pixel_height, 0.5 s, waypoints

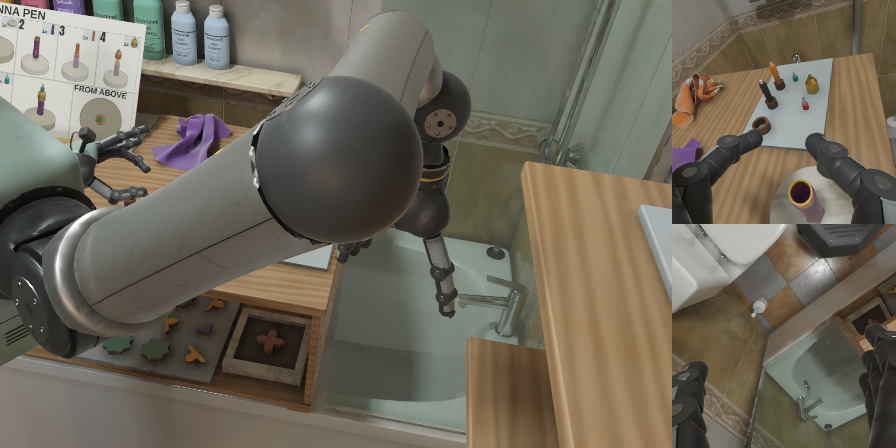R 132 537 609, 0 100 0, -74 0 67, 126, tips 0 -75 145, 23 74 147, 0 74 147, -23 74 147. L -303 716 1027, 90 37 23, 8 37 -93, 35, tips 0 27 145, 23 -101 130, 0 -26 146, -23 -102 129. Base. Camera 863, 6 61 79, 100 -10 0

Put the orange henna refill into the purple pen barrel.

R397273327500500500500 L154177147523512519501t500500500i500499499m500500500r500499499 B500500500
